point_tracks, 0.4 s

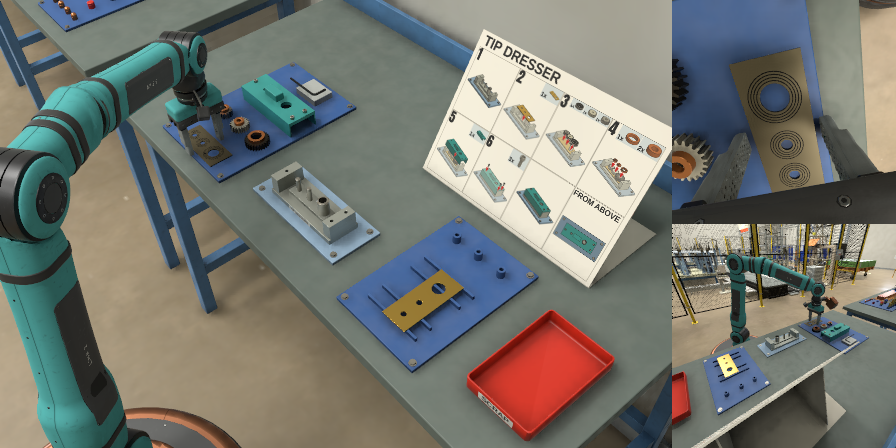R -288 -180 1580, 7 69 72, -79 48 -38, 66. Camera 1018, -7 -69 -72
0: (191.7, 95.7, 1.493)
1: (220.0, 132.0, 1.596)
2: (186.5, 149.1, 1.563)

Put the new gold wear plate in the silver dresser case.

0: (187.9, 78.5, 1.460)
1: (217.3, 116.6, 1.563)
2: (182.8, 133.8, 1.530)
